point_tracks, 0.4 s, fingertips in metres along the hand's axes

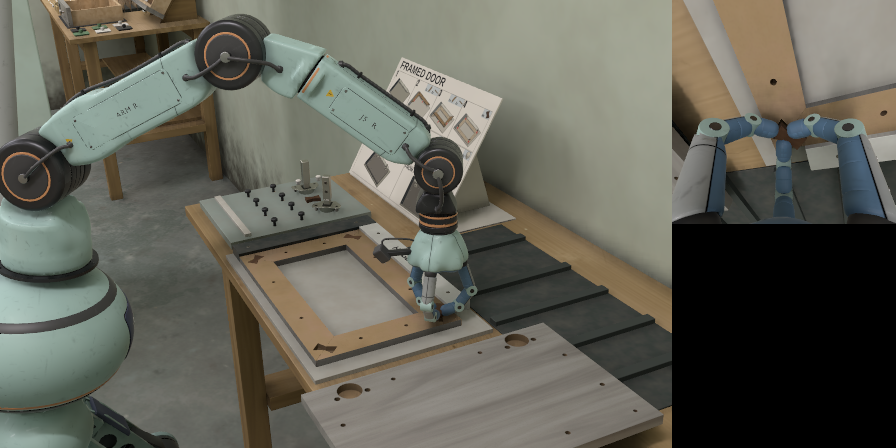R 163 147 1326, 3 94 35, 39 -34 86, 11, tips 0 -16 132, 11 6 133, -11 6 133. Base. Camera 699, -5 -91 -41
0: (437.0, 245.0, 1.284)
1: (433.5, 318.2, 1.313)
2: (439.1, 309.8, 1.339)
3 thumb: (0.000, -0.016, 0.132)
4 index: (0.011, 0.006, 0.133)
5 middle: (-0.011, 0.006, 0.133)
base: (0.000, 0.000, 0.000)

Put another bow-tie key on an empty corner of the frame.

0: (437.6, 246.1, 1.284)
1: (434.9, 317.5, 1.318)
2: (438.4, 312.1, 1.335)
3 thumb: (0.000, -0.014, 0.132)
4 index: (0.005, 0.005, 0.130)
5 middle: (-0.005, 0.005, 0.129)
